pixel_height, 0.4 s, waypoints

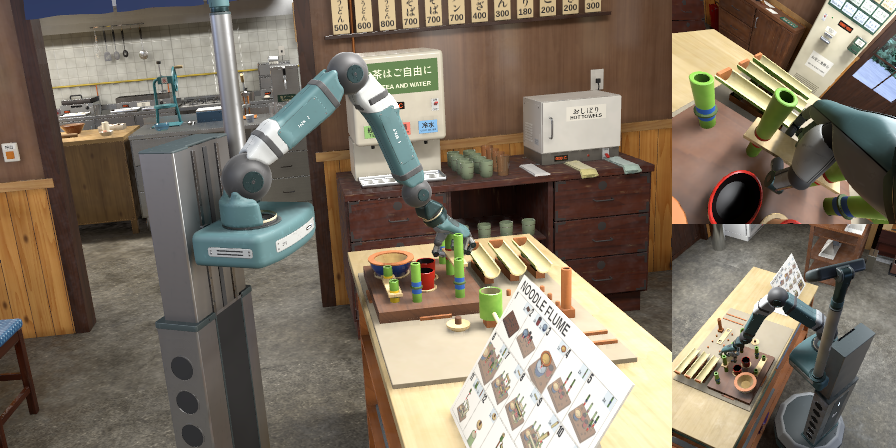R 264 636 1845, -9 97 22, 99 7 7, 24, tips 16 19 108, 16 73 108, 7 45 63. Base. Camera 736, -2 27 96, 100 8 0

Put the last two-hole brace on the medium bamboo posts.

R452251115499499500499t500500499i499500500m500498508 B500500500
